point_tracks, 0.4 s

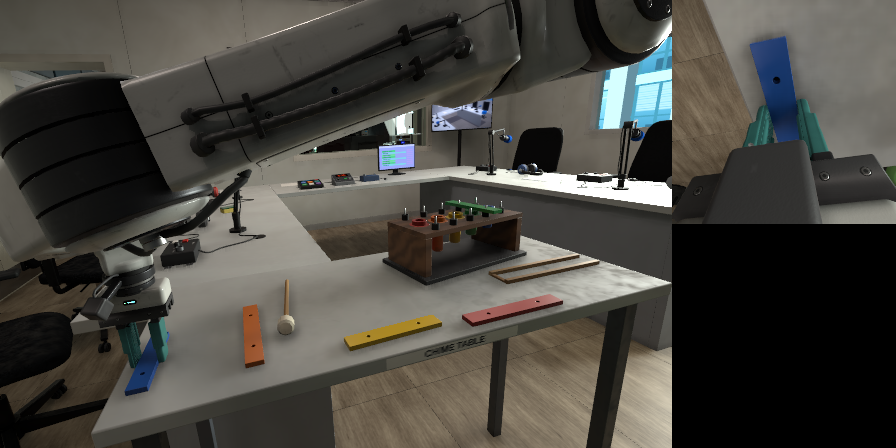R -312 217 541, 6 97 25, 96 -13 24, 29. Base. Camera 340, -6 -97 -25
0: (132.2, 287.1, 0.511)
1: (131.5, 356.6, 0.535)
2: (164.2, 349.9, 0.547)
base: (0.000, 0.000, 0.000)

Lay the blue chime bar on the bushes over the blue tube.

0: (156.1, 249.8, 0.518)
1: (163.7, 318.4, 0.545)
2: (176.8, 316.0, 0.550)
